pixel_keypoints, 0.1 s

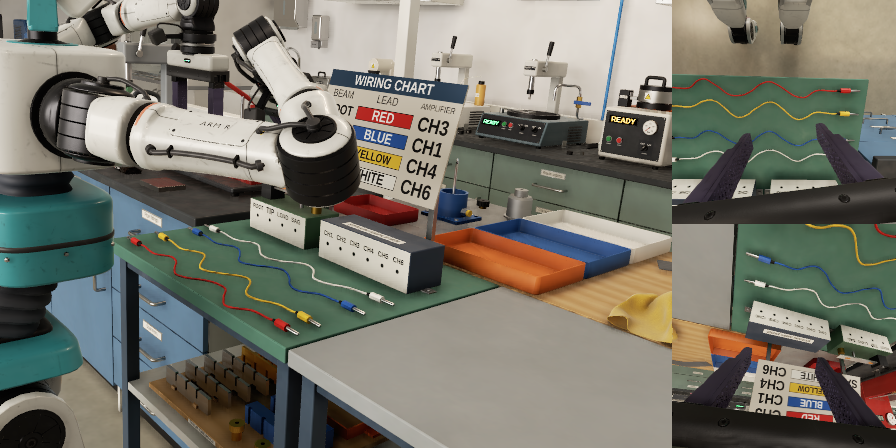R -20 -115 1188, 35 55 76, -80 -26 55, 88. L -271 -164 1356, -6 95 29, -77 -23 60, 88. Base. Camera 471, 6 -96 -26

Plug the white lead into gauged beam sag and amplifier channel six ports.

R464339514508421514480406501 L365293518351379508377388531 B500500500
